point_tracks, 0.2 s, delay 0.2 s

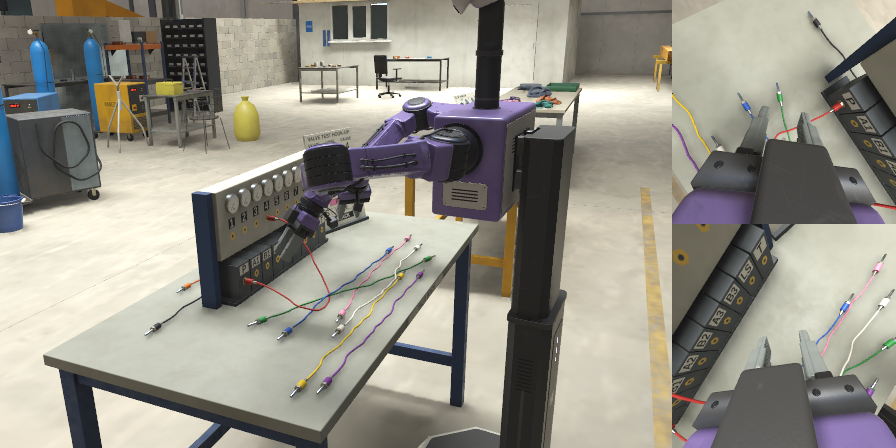R 39 -35 1901, -15 61 78, 96 -9 26, 43. L -136 75 1567, -52 85 5, -38 -28 88, 42. Base. Camera 729, -2 -95 -30
0: (354.0, 186.5, 1.808)
1: (337.9, 212.6, 1.893)
2: (357.0, 210.8, 1.909)
10: (306.2, 212.4, 1.561)
11: (278.8, 248.2, 1.594)
12: (286.1, 256.0, 1.540)
base: (0.000, 0.000, 0.000)

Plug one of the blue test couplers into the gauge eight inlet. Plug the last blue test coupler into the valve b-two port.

0: (370.3, 198.8, 1.893)
1: (364.9, 223.2, 1.990)
2: (383.7, 224.4, 1.974)
10: (306.5, 237.8, 1.554)
11: (282.8, 279.6, 1.557)
12: (300.8, 285.2, 1.520)
